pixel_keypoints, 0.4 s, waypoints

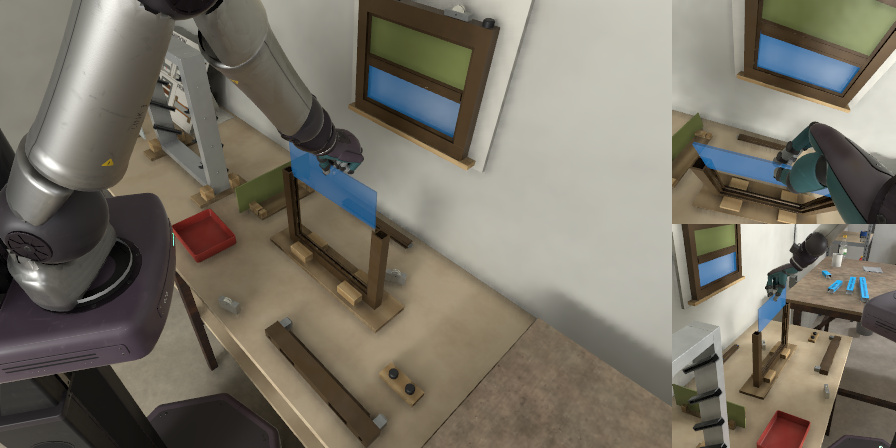R -11 -116 888, -20 49 85, 83 -37 41, 0, tips 15 38 125, 23 51 126, 6 54 125, -10 43 55, -22 42 50. Camera 845, 0 -73 -68

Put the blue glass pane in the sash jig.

R509445602493490593500485592t505517494i497489496m500494497r500500500l500500500
